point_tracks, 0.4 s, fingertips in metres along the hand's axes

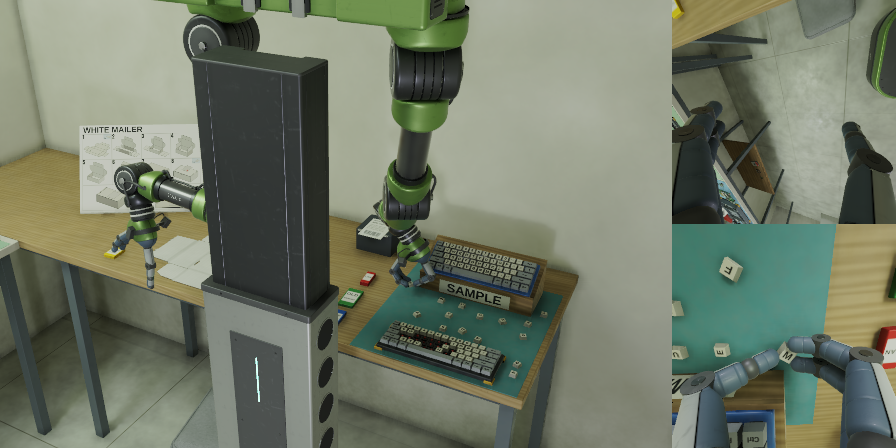R 209 171 2029, -1 88 47, -91 -20 36, 9, tips 0 -13 128, 12 12 131, -12 13 131. L -514 103 1865, -33 76 55, 67 60 -44, 126, tips 0 75 145, 12 -74 147, -12 -74 147. Base. Camera 1933, 0 -89 -47
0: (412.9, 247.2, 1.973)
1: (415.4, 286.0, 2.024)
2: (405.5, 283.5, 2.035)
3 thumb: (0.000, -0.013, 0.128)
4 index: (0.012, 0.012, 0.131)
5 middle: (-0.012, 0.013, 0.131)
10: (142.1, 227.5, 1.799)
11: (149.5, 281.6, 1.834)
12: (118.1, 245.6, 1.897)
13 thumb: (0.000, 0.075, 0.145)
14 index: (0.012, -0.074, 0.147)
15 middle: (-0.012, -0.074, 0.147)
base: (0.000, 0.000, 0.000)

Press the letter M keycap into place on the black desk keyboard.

0: (414.5, 247.0, 1.959)
1: (413.9, 286.2, 2.010)
2: (409.3, 282.8, 2.024)
3 thumb: (0.000, -0.010, 0.127)
4 index: (0.012, 0.009, 0.129)
5 middle: (-0.012, 0.010, 0.129)
10: (142.2, 227.5, 1.799)
11: (149.5, 281.5, 1.834)
12: (118.2, 245.6, 1.898)
